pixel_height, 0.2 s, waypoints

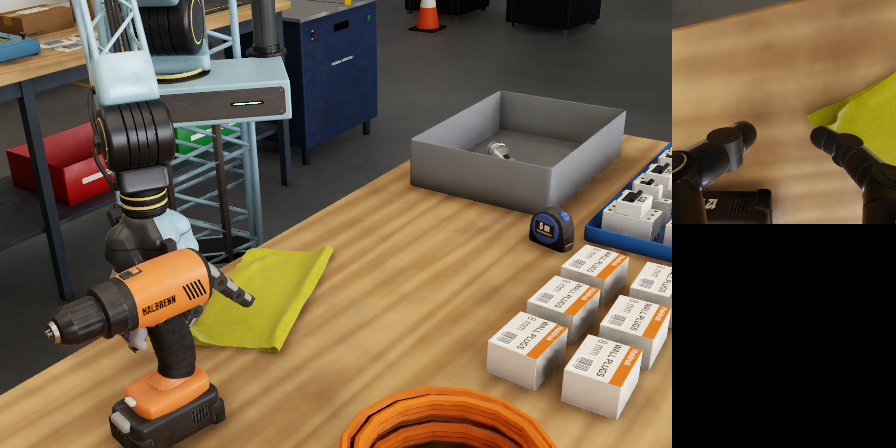R -263 597 937, -2 100 -2, 78 2 63, 49, tips 0 -37 176, 30 125 157, 0 35 178, -30 123 159. Camera 641, -1 43 90, 100 3 0

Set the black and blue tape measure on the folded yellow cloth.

R161302078500500500501t500500500i500500500m500500500r500503498
